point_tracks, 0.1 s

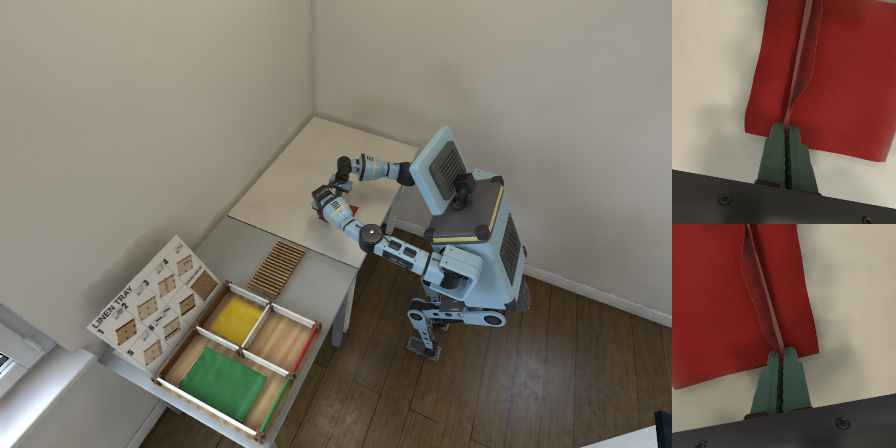R 8 -134 1885, -15 69 70, -90 -39 20, 2. L -49 -39 1802, 7 44 90, 90 36 -25, 2. Base. Camera 2191, 4 -64 -77
0: (340.3, 179.1, 1.801)
1: (338.6, 198.0, 1.883)
2: (334.7, 196.4, 1.887)
10: (322.7, 203.4, 1.694)
11: (327.2, 215.9, 1.799)
12: (323.2, 214.3, 1.804)
base: (0.000, 0.000, 0.000)

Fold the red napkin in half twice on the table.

0: (340.4, 178.8, 1.802)
1: (339.8, 198.2, 1.883)
2: (333.5, 195.5, 1.890)
10: (322.7, 203.4, 1.694)
11: (328.4, 216.4, 1.797)
12: (321.9, 213.8, 1.806)
